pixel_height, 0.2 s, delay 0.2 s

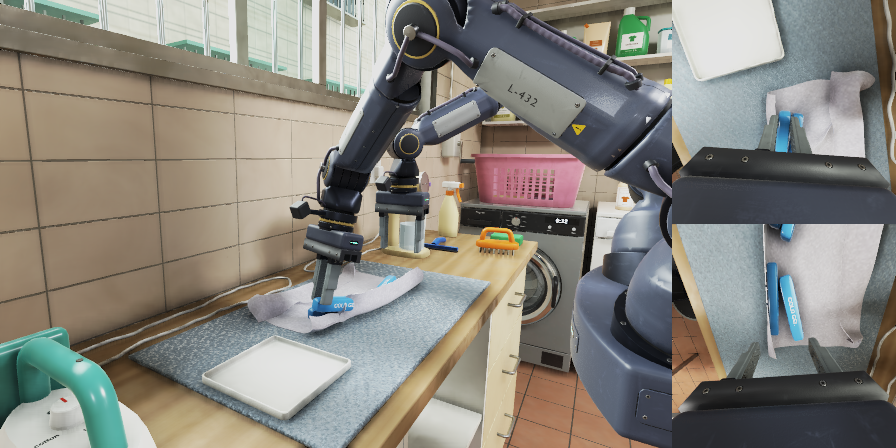R 148 201 896, 0 100 1, -86 0 52, 70. L -23 249 691, -19 97 -14, -60 0 80, 17. Base. Camera 305, 0 17 99, 100 -1 0

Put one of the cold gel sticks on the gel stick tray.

R400244104 L309291069500500500493 B500500500
